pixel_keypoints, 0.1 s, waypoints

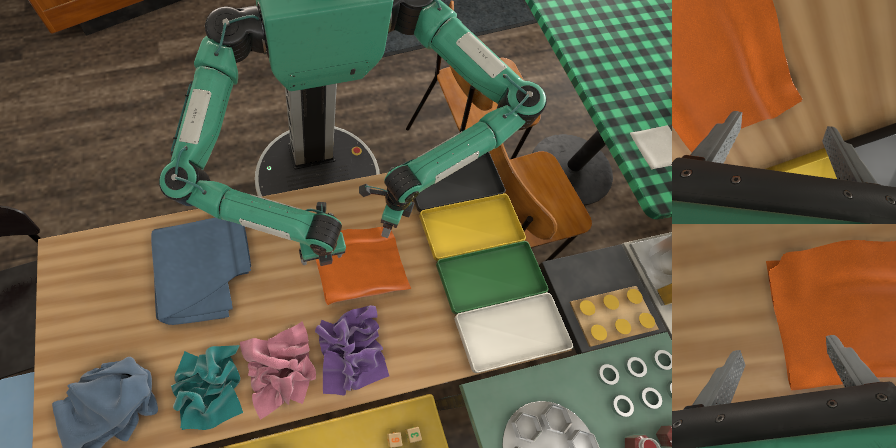R -40 91 1261, -5 34 94, 97 -20 13, 88. L 158 -13 1314, -3 41 91, 36 -85 39, 88. Base. Camera 1293, 3 -41 -91

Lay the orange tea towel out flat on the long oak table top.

R495545490473567492511554492 L556461501546466502551516499 B500500500
